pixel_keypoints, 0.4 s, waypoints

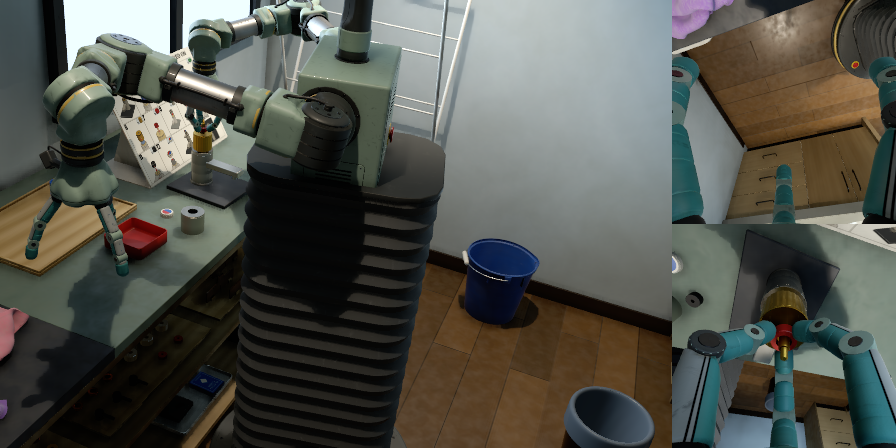R -355 -262 1993, -11 86 50, 60 -34 72, 18, tips 0 -17 146, 15 8 146, -15 9 146. L -383 34 1159, -11 86 50, 15 -48 86, 142, tips 0 82 147, 71 -41 147, -71 -41 147. Base. Camera 1786, 11 -86 -50

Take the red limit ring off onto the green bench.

R370259489366327492372324487t500510495i487493493m513493493 L250428500275494500229573500
